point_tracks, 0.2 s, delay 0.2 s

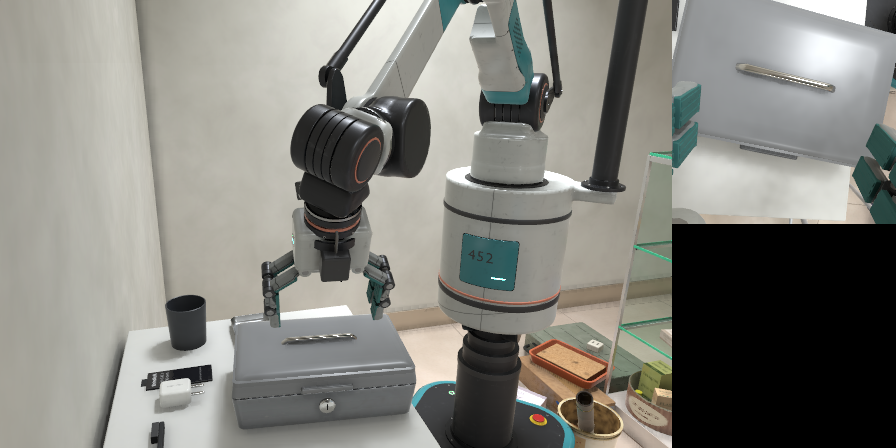R -15 114 679, -6 75 65, 99 -5 15, 120. Camera 469, 1 -95 -30
0: (329.1, 242.8, 0.600)
1: (270.9, 312.6, 0.668)
2: (375.5, 305.0, 0.689)

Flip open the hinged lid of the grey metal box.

0: (332.0, 258.9, 0.576)
1: (285.3, 328.5, 0.647)
2: (366.6, 322.2, 0.662)
